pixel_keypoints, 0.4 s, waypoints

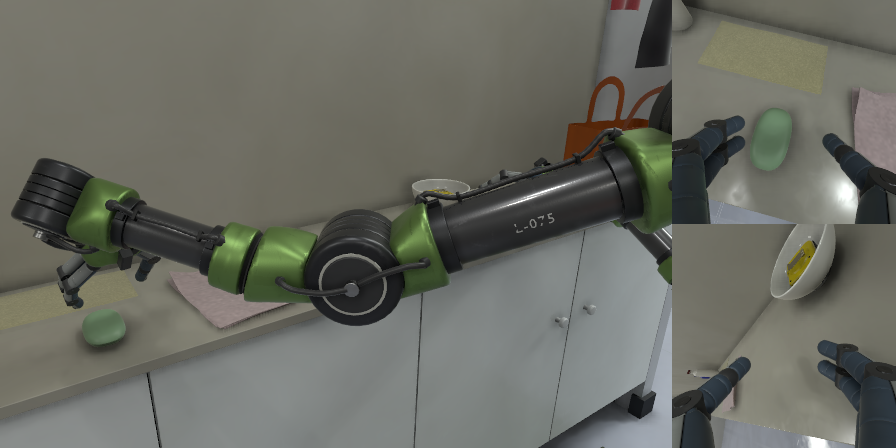R 358 -55 1148, -83 28 49, 55 61 58, 70, tips 0 -44 145, 12 43 147, -12 43 147. L -346 91 768, -38 61 70, 75 -24 62, 81, tips 0 50 145, 12 -49 147, -12 -49 147. Camera 436, -1 -94 -35

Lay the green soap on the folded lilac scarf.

R709437500649445502661480498t500500500i500500500m500500500 L272593520301629523231664524t500500500i500500500m500500500
